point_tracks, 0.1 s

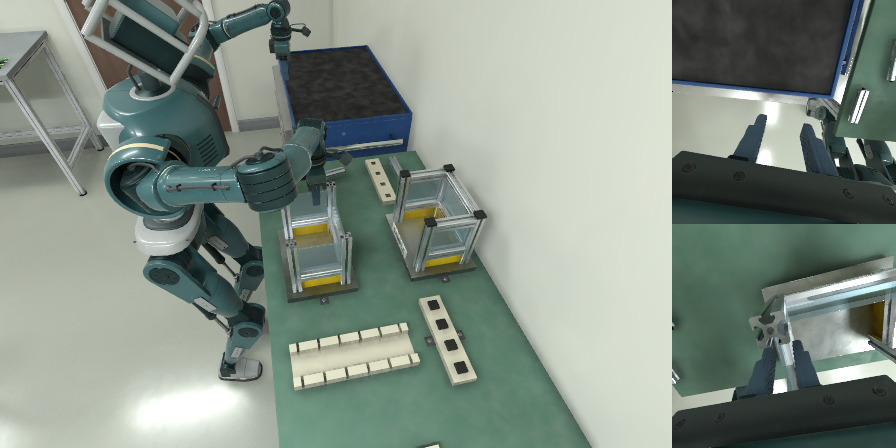R -57 -74 1031, 1 69 73, 20 71 -67, 23. L -180 -539 1334, 0 68 74, 7 73 -67, 43. Base. Camera 857, 0 -69 -73
0: (312.2, 161.3, 0.944)
1: (313.2, 191.3, 1.045)
2: (315.7, 201.5, 1.017)
10: (281.0, 37.3, 1.245)
11: (284.5, 76.4, 1.313)
12: (284.9, 68.3, 1.355)
base: (0.000, 0.000, 0.000)

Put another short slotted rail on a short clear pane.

0: (312.1, 159.2, 0.939)
1: (313.1, 189.5, 1.041)
2: (315.6, 199.7, 1.012)
10: (280.9, 37.2, 1.245)
11: (284.5, 76.3, 1.312)
12: (284.9, 68.2, 1.355)
